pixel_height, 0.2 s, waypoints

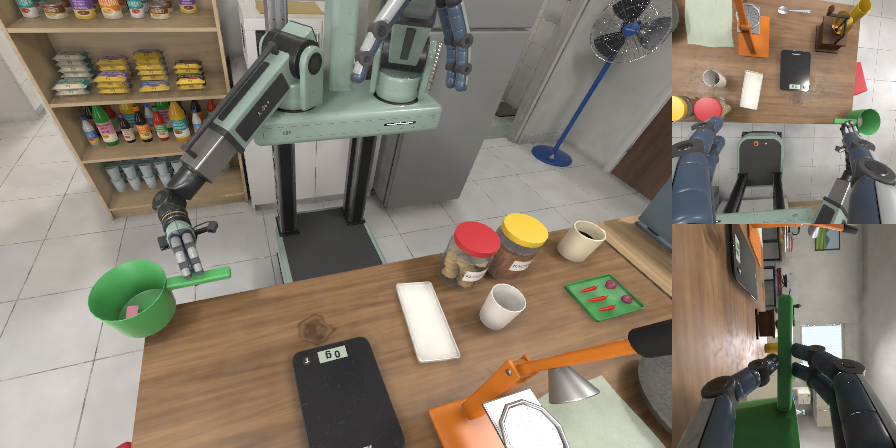R -254 559 401, 51 1 -86, 1 -100 0, 10, tips 0 -13 145, 12 15 147, -12 13 146. L 111 157 451, -4 97 -23, -96 -10 -27, 126, tips 0 75 145, 12 -74 147, -12 -74 147. Camera 691, 5 70 71, 100 -7 0

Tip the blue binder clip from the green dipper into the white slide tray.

R219268137507485508490t500526485i500476489m500477490 L410074534
